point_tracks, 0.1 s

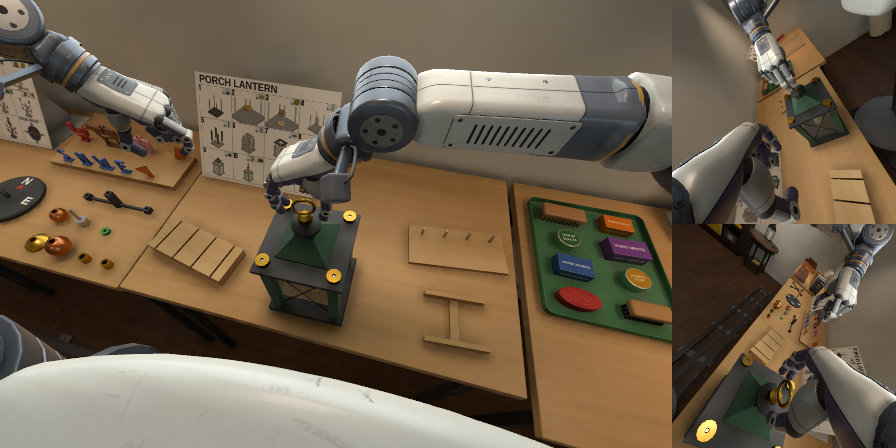R -54 -24 472, 0 57 82, -95 -26 19, 54, tips 15 12 124, 24 81 125, 6 81 125, -10 40 66, -22 39 60. L -293 -120 504, 0 57 82, -100 1 -1, 37, tips 15 -11 113, 15 -82 113, 6 -43 74, -10 -40 66, -22 -39 60. Base. Head 14 55. Camera 1449, 0 -57 -82
0: (292.4, 150.1, 0.374)
1: (323.2, 213.7, 0.465)
2: (280.7, 202.4, 0.479)
3: (0.015, 0.012, 0.124)
4: (0.024, 0.081, 0.125)
5: (0.006, 0.081, 0.125)
6: (-0.010, 0.040, 0.066)
7: (-0.022, 0.039, 0.060)
10: (123.0, 86.8, 0.406)
11: (147.7, 153.5, 0.504)
12: (180.8, 153.3, 0.504)
13: (0.015, -0.011, 0.113)
14: (0.015, -0.082, 0.113)
15: (0.006, -0.043, 0.074)
16: (-0.010, -0.040, 0.066)
17: (-0.022, -0.039, 0.060)
base: (0.000, 0.000, 0.000)
head: (0.240, 0.961)

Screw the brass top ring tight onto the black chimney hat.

0: (294.7, 150.1, 0.374)
1: (325.8, 206.9, 0.474)
2: (279.7, 209.0, 0.471)
7: (-0.021, 0.039, 0.060)
10: (123.2, 86.9, 0.406)
11: (147.8, 153.6, 0.504)
12: (180.9, 153.4, 0.505)
13: (0.016, -0.011, 0.112)
15: (0.006, -0.043, 0.073)
17: (-0.021, -0.039, 0.059)
